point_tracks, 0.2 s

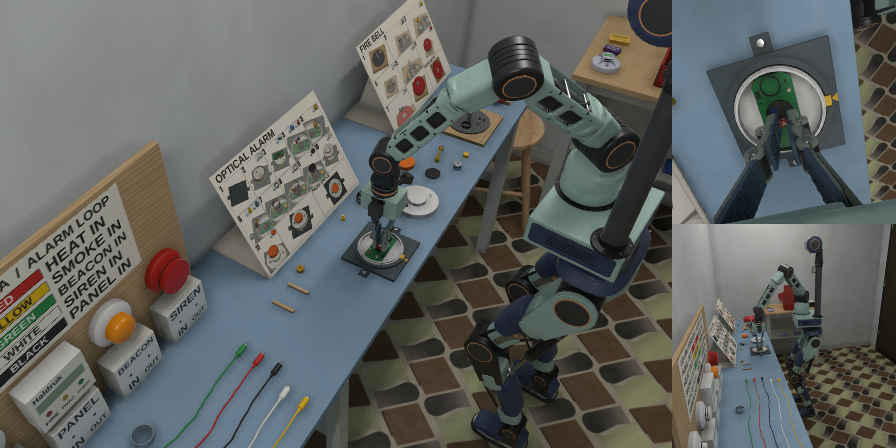R 114 45 1634, 0 70 72, 86 37 -36, 11. Base. Camera 2046, -1 -70 -71
0: (382.2, 206.8, 1.548)
1: (374.5, 238.5, 1.639)
2: (385.2, 243.1, 1.628)
base: (0.000, 0.000, 0.000)

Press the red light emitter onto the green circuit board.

0: (382.5, 207.3, 1.548)
1: (376.8, 239.8, 1.638)
2: (383.7, 242.7, 1.631)
